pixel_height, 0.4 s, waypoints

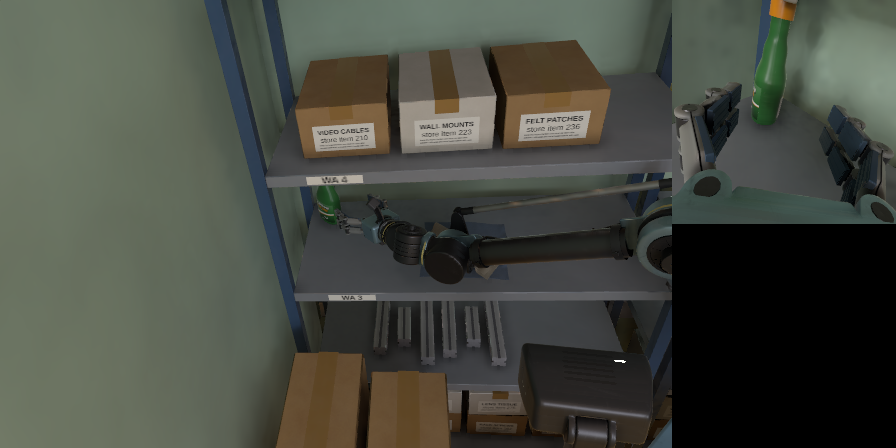R -51 873 1154, -50 17 85, 86 1 51, 96. Camera 958, -8 62 78, 99 12 0

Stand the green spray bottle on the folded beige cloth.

R339206070501491500499
